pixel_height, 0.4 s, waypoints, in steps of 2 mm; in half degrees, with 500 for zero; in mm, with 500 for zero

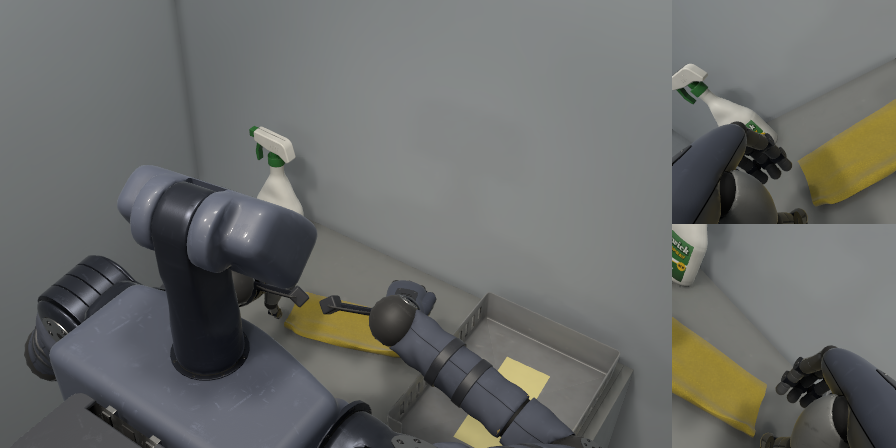R 97 1027 965, 3 97 23, 26 -23 94, 40, tips 15 19 125, 21 74 126, 4 74 126, -12 75 121, -28 77 110. L -99 1026 1027, 10 97 21, -30 23 -92, 40, tips 15 -20 125, 21 -74 126, 4 -74 126, -13 -75 121, -28 -77 109. Camera 1943, 0 64 77, 100 1 0

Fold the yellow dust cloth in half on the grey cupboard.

R398332439493500502484t500509499i500492499m500494499r500493500l500495500 L287305440494500502489t500494500i500506499m500504499r500506500l500506500
